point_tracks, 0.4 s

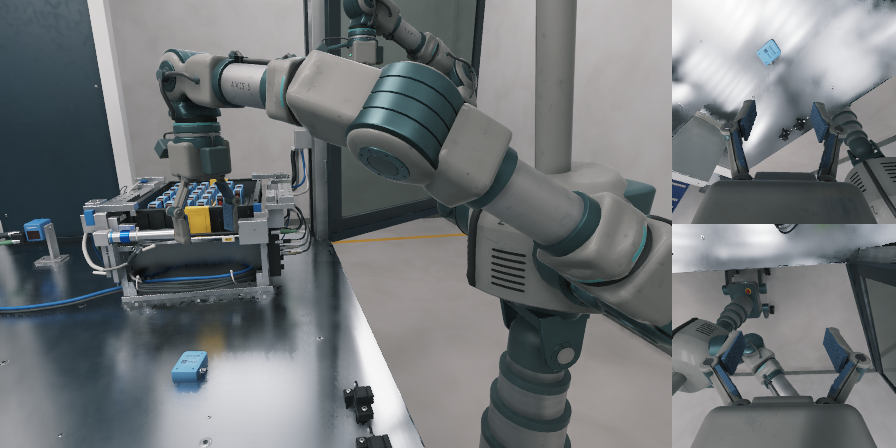R 61 -282 901, 1 96 28, -15 -27 95, 96. L -194 10 580, 1 96 28, 64 -22 74, 70. Base. Camera 413, -1 -96 -28
0: (360.9, 49.1, 0.868)
1: (366.1, 103.5, 0.846)
2: (355.6, 104.7, 0.957)
10: (198.7, 149.7, 0.546)
11: (232.1, 223.0, 0.613)
12: (179.8, 236.9, 0.546)
base: (0.000, 0.000, 0.000)

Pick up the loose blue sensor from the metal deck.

0: (361.0, 49.1, 0.868)
1: (366.1, 103.6, 0.846)
2: (355.7, 104.6, 0.957)
10: (185.1, 190.3, 0.560)
11: (222.9, 259.8, 0.617)
12: (163.6, 272.8, 0.569)
